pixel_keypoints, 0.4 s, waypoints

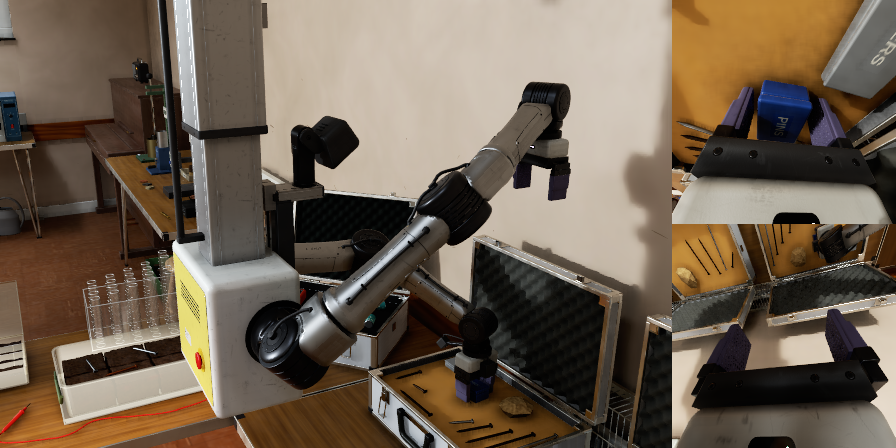R 409 -73 1398, 1 95 30, -42 -27 87, 94. L 340 407 1700, 1 95 30, 83 -17 53, 68. Camera 1014, -1 -95 -30

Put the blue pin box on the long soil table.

L639680500648738499625753501
